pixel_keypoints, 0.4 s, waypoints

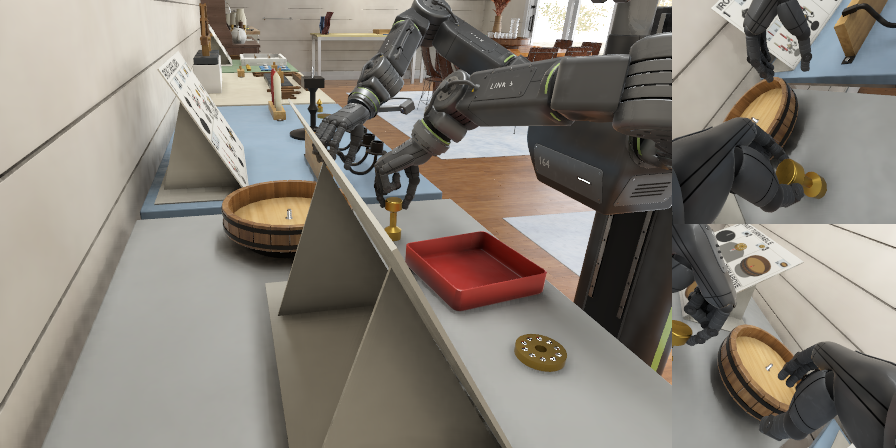R 6 -116 898, -22 96 14, -58 -2 -81, 44, tips 13 11 105, 18 67 106, 4 67 105, -11 68 102, -23 70 92. L 98 -38 822, 0 91 41, 98 9 -18, 14, tips 12 -20 104, 13 -56 106, 5 -38 53, -9 -36 47, -18 -36 42. Base. Camera 366, 1 -91 -41

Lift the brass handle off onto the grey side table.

R516311500512409503491403498t499500500i500500499m500501500r500499500l500500500 L560362500562467502550466499t502489497i502513496m500500500r500500500l501501501 B500500500
